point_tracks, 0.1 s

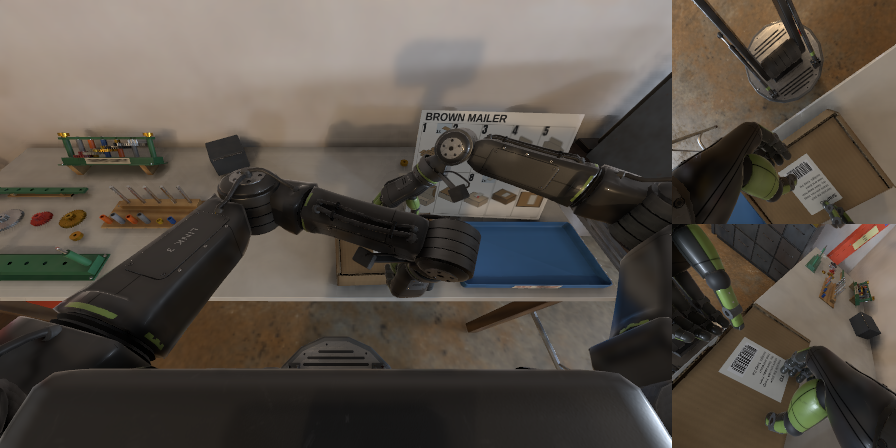R 156 -9 594, 14 62 77, -99 8 12, 62, tips 15 10 125, 21 84 126, 3 90 127, -13 84 121, -27 87 109. L 122 81 502, -3 -27 96, -2 -96 -27, 21, tips 15 -29 125, 21 -65 126, 4 -65 125, -12 -65 122, -27 -67 109. Base. Head 0 55. Camera 1297, 0 -57 -82
0: (398.2, 185.1, 0.501)
1: (411.3, 218.3, 0.589)
2: (378.9, 220.9, 0.599)
3: (0.015, 0.010, 0.125)
4: (0.021, 0.084, 0.126)
5: (0.003, 0.090, 0.127)
6: (-0.013, 0.084, 0.121)
7: (-0.027, 0.087, 0.109)
10: (408.9, 290.1, 0.387)
11: (390.9, 251.4, 0.497)
12: (390.1, 268.4, 0.508)
13: (0.015, -0.029, 0.125)
14: (0.021, -0.065, 0.126)
15: (0.004, -0.065, 0.125)
16: (-0.012, -0.065, 0.122)
17: (-0.027, -0.067, 0.109)
base: (0.000, 0.000, 0.000)
head: (0.001, 0.960)

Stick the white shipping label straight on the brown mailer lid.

0: (387.5, 186.9, 0.506)
1: (402.9, 219.0, 0.593)
2: (371.9, 223.1, 0.602)
5: (0.004, 0.085, 0.125)
6: (-0.013, 0.085, 0.121)
10: (402.2, 287.1, 0.371)
11: (385.8, 249.2, 0.483)
12: (385.0, 266.9, 0.493)
14: (0.021, -0.064, 0.126)
16: (-0.012, -0.066, 0.122)
17: (-0.028, -0.066, 0.109)
head: (0.000, 0.959)
